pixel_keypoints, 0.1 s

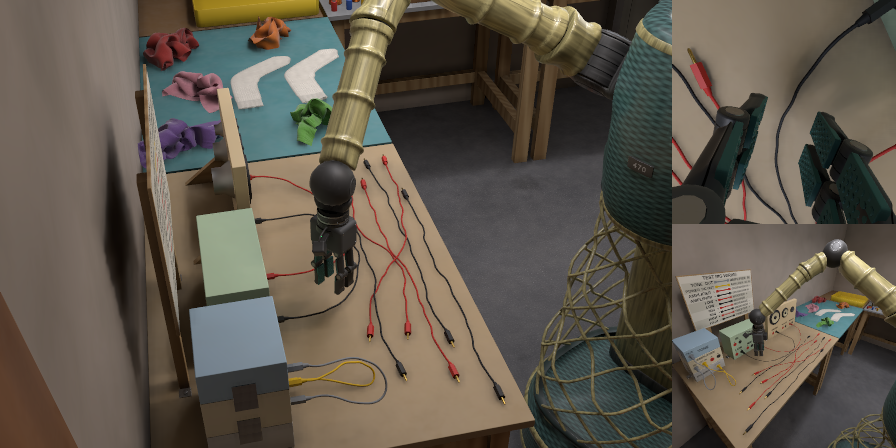R -4 109 1705, 1 81 59, -78 -36 51, 40. Base. Camera 1193, -3 -81 -59

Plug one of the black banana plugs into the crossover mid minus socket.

R508519482523595486496584480 B500500500
